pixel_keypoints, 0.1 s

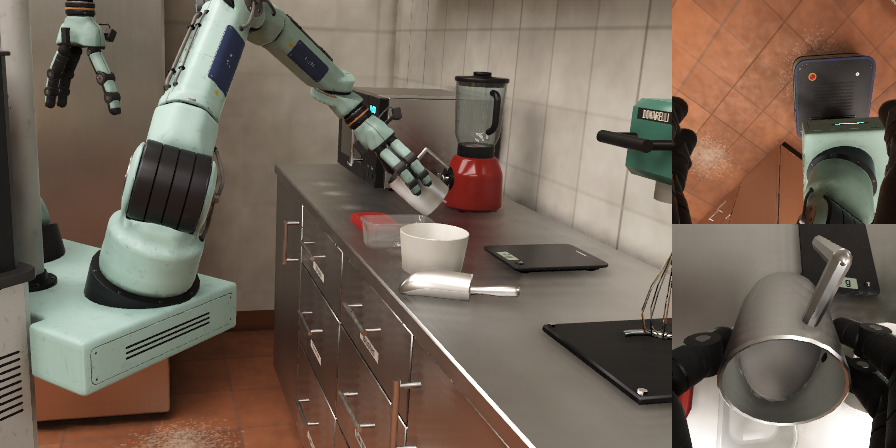R 172 -92 1654, 65 75 12, 15 4 -99, 74, tips 0 -51 176, 15 47 178, -15 45 178. L -537 -260 1576, -4 97 24, 85 16 -50, 152, tips 0 92 177, 15 -91 178, -15 -91 178. Camera 447, 4 -97 -24

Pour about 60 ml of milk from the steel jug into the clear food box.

R540379502572439497581437506t500525496i500479497m500481497 L247231500
